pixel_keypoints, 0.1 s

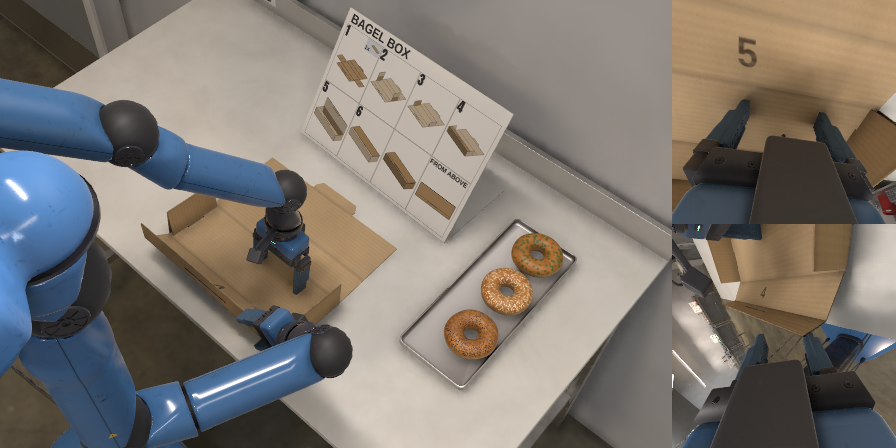R -139 182 1405, -57 -4 82, 47 81 36, 51. L -108 91 1587, -9 66 75, 74 55 -39, 94. Base. Camera 1356, 0 -59 -81

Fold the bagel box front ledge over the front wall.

R456669502410631502430673501 L445511502465597501421546502
